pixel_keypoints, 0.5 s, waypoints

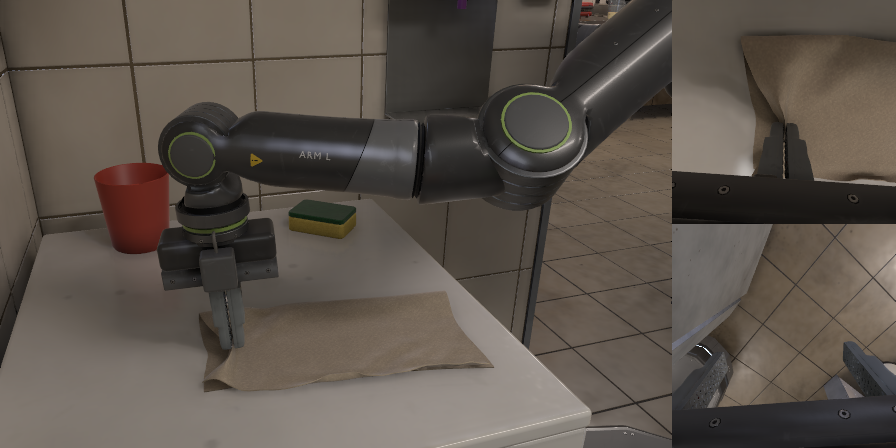R 499 -311 1651, 0 92 39, 46 -35 82, 110. L -110 117 637, 6 91 40, 99 -11 11, 2. Camera 386, 0 -92 -39

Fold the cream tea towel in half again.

R685263500674337500684323500 L391485492421638493404643494
